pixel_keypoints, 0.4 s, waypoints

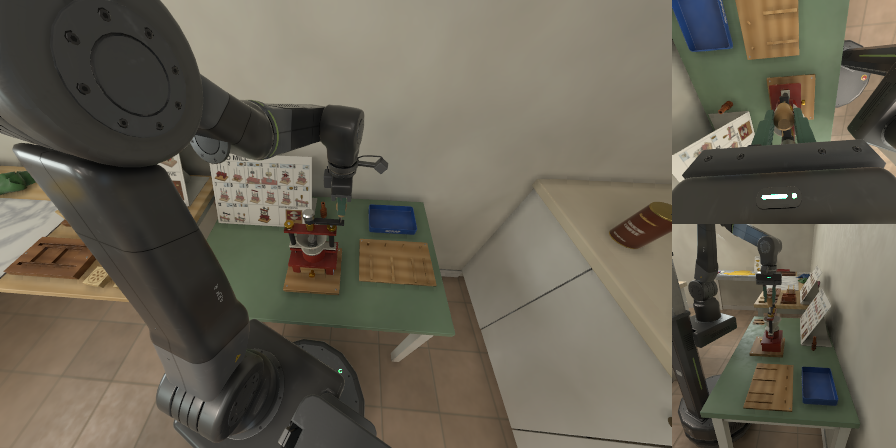R 16 -49 618, 0 64 77, -7 77 -63, 27. Base. Head -61 50. Camera 776, 0 -64 -77

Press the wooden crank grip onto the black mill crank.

R505421504504469490503478517 B500500500
